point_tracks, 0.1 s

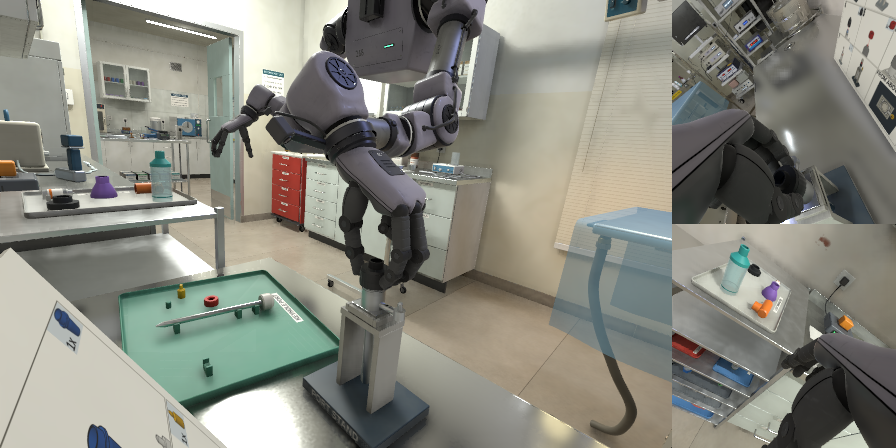R -350 -241 1158, -7 96 26, -82 9 -57, 96, tips 15 -12 123, 26 105 124, 5 106 125, -16 106 122, -40 102 103. L 45 53 384, -6 96 26, -76 -21 61, 26, tips 15 -25 124, 22 -67 125, 5 -67 125, -12 -41 57, -27 -39 52. Base. Camera 327, 7 -96 -26
0: (232.8, 116.6, 1.128)
1: (249.4, 153.4, 1.191)
2: (216.0, 152.6, 1.126)
3: (0.015, -0.012, 0.123)
4: (0.026, 0.105, 0.124)
5: (0.005, 0.106, 0.125)
6: (-0.016, 0.106, 0.122)
7: (-0.040, 0.102, 0.103)
10: (384.7, 163.0, 0.353)
11: (357.8, 263.4, 0.398)
12: (391.6, 275.5, 0.370)
13: (0.015, -0.025, 0.124)
14: (0.022, -0.067, 0.125)
15: (0.005, -0.067, 0.125)
16: (-0.012, -0.041, 0.057)
17: (-0.027, -0.039, 0.052)
base: (0.000, 0.000, 0.000)

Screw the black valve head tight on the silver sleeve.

0: (232.9, 116.6, 1.128)
1: (249.5, 153.5, 1.191)
2: (216.0, 152.6, 1.126)
10: (385.2, 162.9, 0.355)
11: (367.4, 264.1, 0.398)
12: (381.6, 274.2, 0.371)
13: (0.018, -0.056, 0.112)
14: (0.021, -0.051, 0.120)
15: (0.005, -0.051, 0.118)
16: (-0.011, -0.041, 0.057)
17: (-0.027, -0.040, 0.051)
